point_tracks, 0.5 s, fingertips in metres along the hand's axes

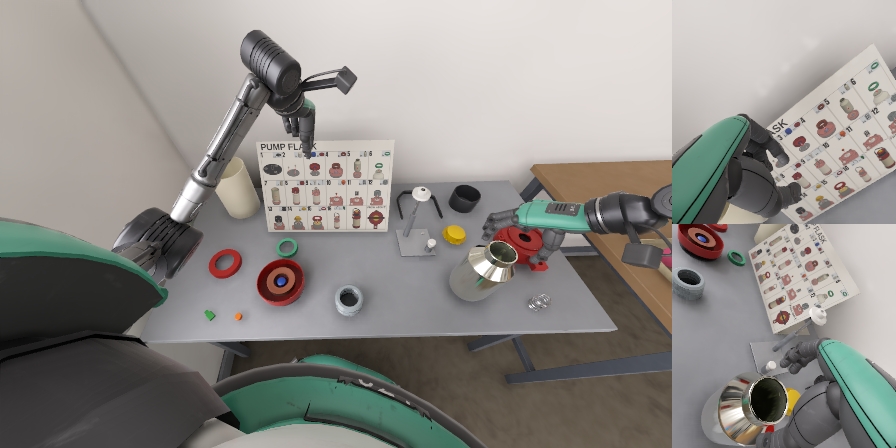R 376 46 481, 3 61 79, -73 -53 43, 79, tips 15 -1 124, 24 94 125, 7 94 125, -10 41 66, -22 39 59. L -62 -177 521, 2 62 78, -5 78 -62, 12, tips 15 -28 125, 15 -66 125, 6 -44 74, -10 -40 66, -22 -39 59. Base. Head 19 48. Camera 1344, -2 -61 -79
0: (550.7, 207.4, 0.386)
1: (535.9, 258.2, 0.460)
2: (486.2, 231.9, 0.503)
3 thumb: (0.015, -0.001, 0.124)
4 index: (0.024, 0.094, 0.125)
5 middle: (0.007, 0.094, 0.125)
6 ring: (-0.010, 0.041, 0.066)
7 little: (-0.022, 0.039, 0.059)
10: (300.9, 91.1, 0.427)
11: (307.4, 151.0, 0.511)
12: (309.2, 143.0, 0.531)
13 thumb: (0.015, -0.028, 0.125)
14 index: (0.015, -0.066, 0.125)
15 middle: (0.006, -0.044, 0.074)
16 ring: (-0.010, -0.040, 0.066)
17 little: (-0.022, -0.039, 0.059)
base: (0.000, 0.000, 0.000)
head: (0.330, 0.839)

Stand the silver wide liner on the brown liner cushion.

0: (536.5, 219.3, 0.413)
1: (524.1, 265.2, 0.487)
2: (478.8, 240.1, 0.529)
3 thumb: (0.015, 0.001, 0.124)
4 index: (0.024, 0.092, 0.125)
6 ring: (-0.010, 0.041, 0.065)
10: (300.8, 91.1, 0.427)
11: (307.4, 151.0, 0.511)
12: (309.1, 143.1, 0.531)
13 thumb: (0.016, -0.028, 0.124)
17 little: (-0.021, -0.039, 0.059)
